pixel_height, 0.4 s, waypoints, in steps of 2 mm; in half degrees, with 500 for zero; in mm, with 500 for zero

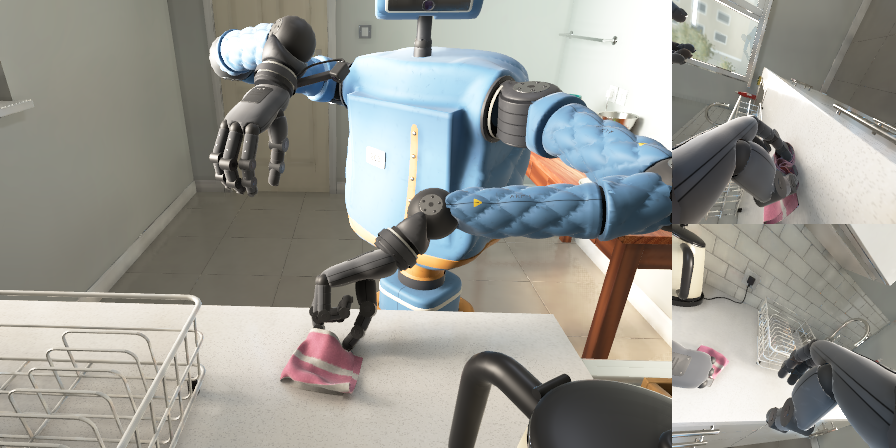R -111 226 622, -3 99 -11, -50 -12 -86, 45, tips 17 16 124, 26 77 125, 6 78 125, -15 78 121. L -2 418 503, -18 84 -51, 98 12 -14, 8, tips 18 -29 122, 25 -63 123, 6 -44 69, -13 -40 61. Camera 1346, 0 43 90, 100 1 0

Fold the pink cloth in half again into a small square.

R260179560500500500501t500500500i500501500m500500500r500500500 L335337464500500500505t499503502i500497502m500500501r500500502
